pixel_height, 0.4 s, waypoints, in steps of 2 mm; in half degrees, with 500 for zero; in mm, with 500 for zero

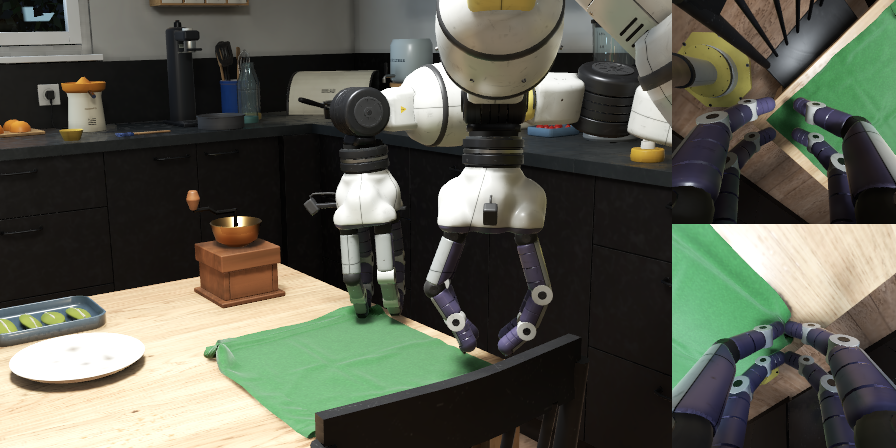R 65 454 1431, 8 100 -2, 21 0 98, 0, tips 29 -11 236, 29 13 235, -29 10 235, -29 -9 236. L 207 411 1138, -3 99 -11, -98 -1 21, 28, tips 29 27 235, 29 -27 235, -29 -26 235, -29 27 235. Camera 1232, 0 21 98, 100 2 0

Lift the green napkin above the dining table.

R378301389500500500500t500526487i500465482m500465481r500536480 L491353396500500499500t500500500i500500500m500500500r500500500
